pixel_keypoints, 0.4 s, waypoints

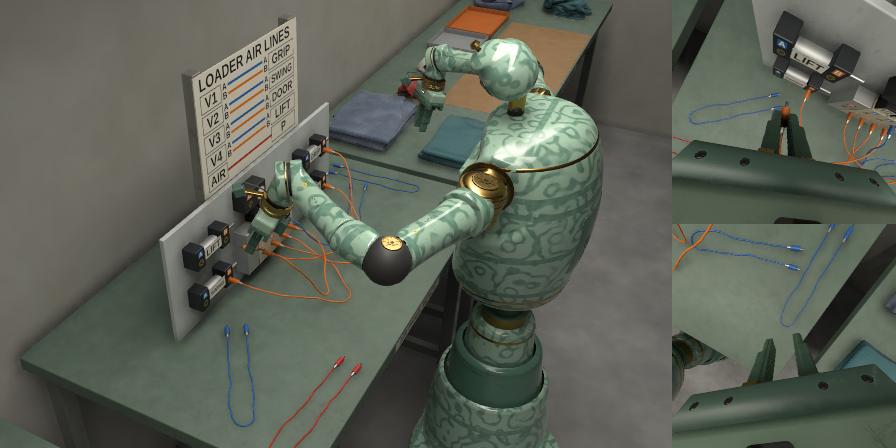R 254 -296 2209, -21 84 50, -32 -54 78, 26. L -187 48 1637, -44 67 60, 24 -55 80, 11. Base. Camera 1234, 1 -82 -57

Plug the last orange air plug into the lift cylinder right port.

R594296500 L417461511402508514396515518 B500500500
